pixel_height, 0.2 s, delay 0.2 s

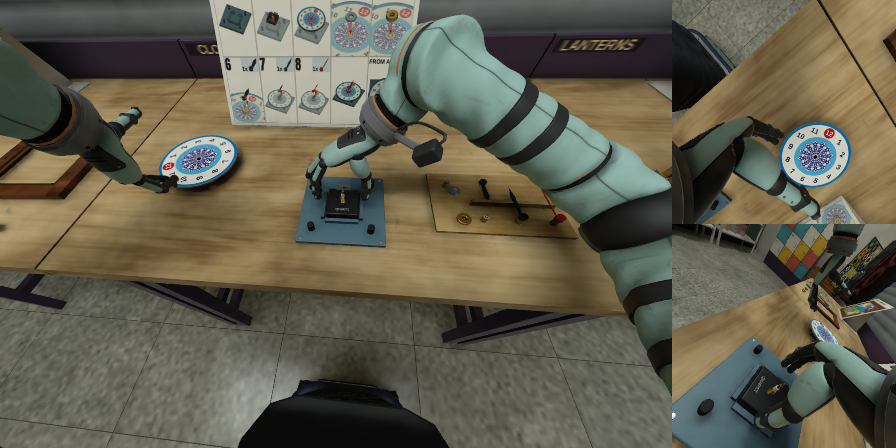R -2 286 247, -1 100 -9, -99 0 11, 66, tips 13 0 105, 18 78 105, 4 79 105. L -292 216 285, -7 42 90, -3 -91 42, 81, tips 13 10 103, 18 -89 104, 3 -90 105. Base. Camera 332, -3 84 54, 100 4 0

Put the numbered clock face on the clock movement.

R351172088510499499499t500500500i500500500m500500500 L151148116t500500500i500500500 B500500500
